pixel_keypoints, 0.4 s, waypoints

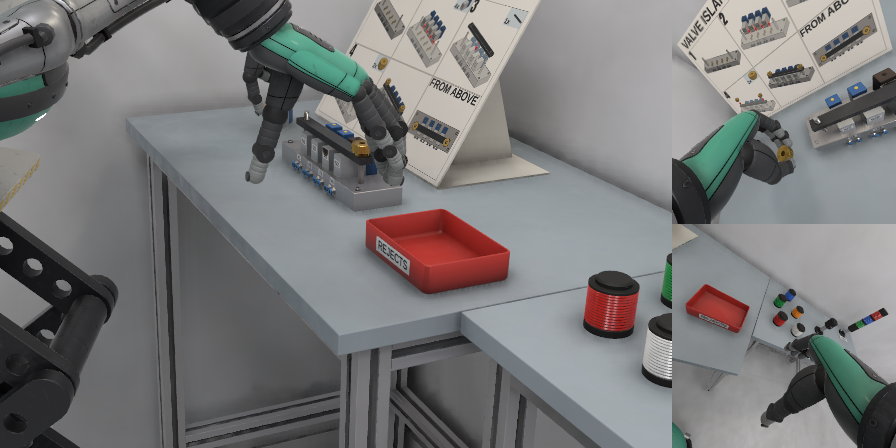R -12 -50 894, -2 93 37, 98 -5 17, 96, tips 15 -12 123, 21 106 124, 4 106 125, -13 107 122, -28 104 102. L -99 -180 1529, -2 93 37, -80 20 -56, 19, tips 14 -30 124, 23 -60 124, 6 -66 125, -10 -43 56, -22 -41 51. Camera 466, 2 -93 -36

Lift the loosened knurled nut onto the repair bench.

R488213500 L433242521426358525441357515t501490498i500502500m500511496r500500500l500500500
